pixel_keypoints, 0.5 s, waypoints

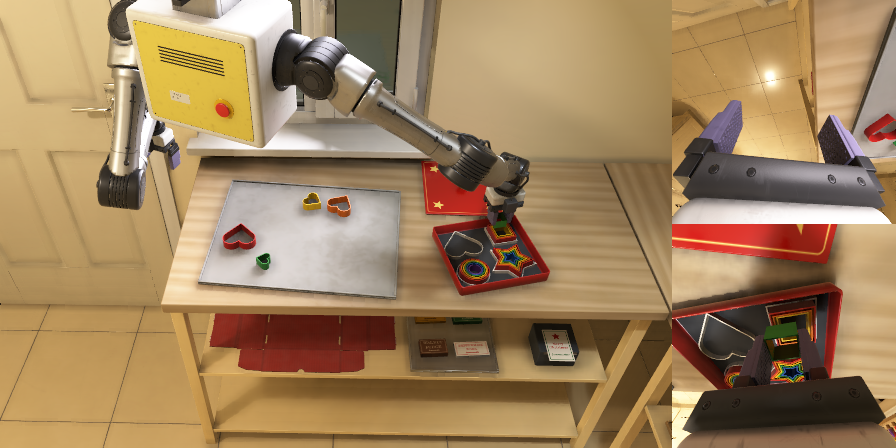R 458 -20 1822, -1 72 69, 97 -15 17, 35. L -514 -192 1898, 0 72 69, 92 28 -29, 94. Base. Camera 1319, 0 -72 -69

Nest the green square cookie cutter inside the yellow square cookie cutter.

R673447504658497504673493503 L316350500 B500500500
